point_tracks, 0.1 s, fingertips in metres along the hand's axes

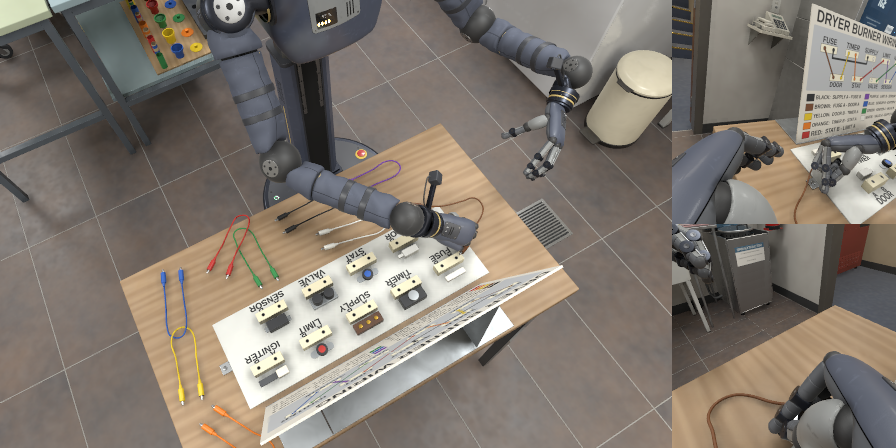R 308 -6 1232, 31 -12 94, 88 40 -24, 0, tips 7 48 123, 18 44 123, 6 44 74, -10 41 66, -21 39 60. L 422 -165 1183, -74 52 43, -27 -81 53, 96, tips 15 12 123, 21 -106 124, 4 -106 125, -13 -107 122, -28 -104 102. Camera 1131, -4 -46 -89
0: (458.3, 226.9, 1.119)
1: (458.6, 219.0, 1.235)
2: (466.4, 222.3, 1.230)
3 thumb: (0.007, 0.048, 0.123)
4 index: (0.018, 0.044, 0.123)
5 middle: (0.006, 0.044, 0.074)
6 ring: (-0.010, 0.041, 0.066)
7 little: (-0.021, 0.039, 0.060)
10: (564.7, 120.6, 1.131)
11: (505.6, 134.3, 1.213)
12: (528.3, 170.9, 1.152)
13 thumb: (0.015, 0.012, 0.123)
14 index: (0.021, -0.106, 0.124)
15 middle: (0.004, -0.106, 0.125)
16 ring: (-0.013, -0.107, 0.122)
17 little: (-0.028, -0.104, 0.102)

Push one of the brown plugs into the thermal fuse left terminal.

0: (461.5, 220.0, 1.106)
1: (459.5, 216.4, 1.224)
2: (467.6, 219.8, 1.219)
3 thumb: (0.015, 0.033, 0.125)
4 index: (0.016, 0.060, 0.126)
5 middle: (0.007, 0.044, 0.074)
7 little: (-0.021, 0.039, 0.059)
10: (564.7, 120.5, 1.131)
11: (505.6, 134.3, 1.213)
12: (528.3, 170.9, 1.152)
